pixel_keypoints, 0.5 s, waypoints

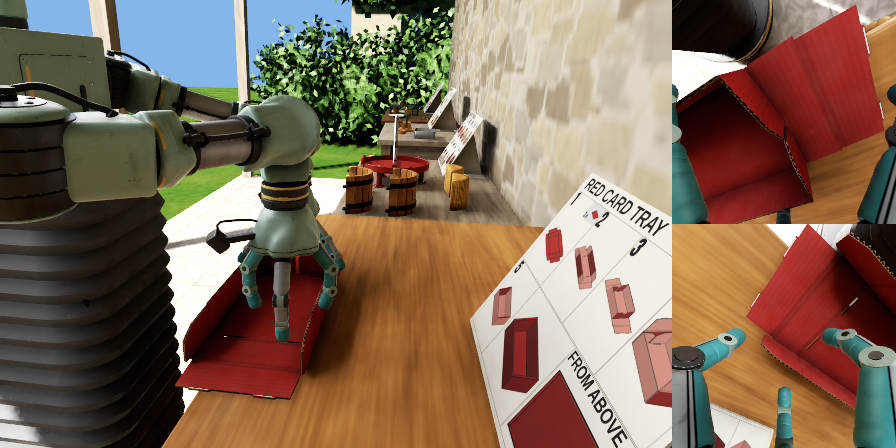R -66 117 649, -1 95 31, 1 -31 95, 96, tips 0 -56 146, 48 28 147, -48 28 146. L -80 71 967, -2 95 30, 14 -29 95, 142, tips 0 109 127, 96 -55 128, -95 -56 128. Base. Camera 1187, 1 -95 -31

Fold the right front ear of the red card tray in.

R415501503413650523424601486t500512500i488494500m510493500 L460465498468530500451574500t500500500i495501504m504501503 B500500500
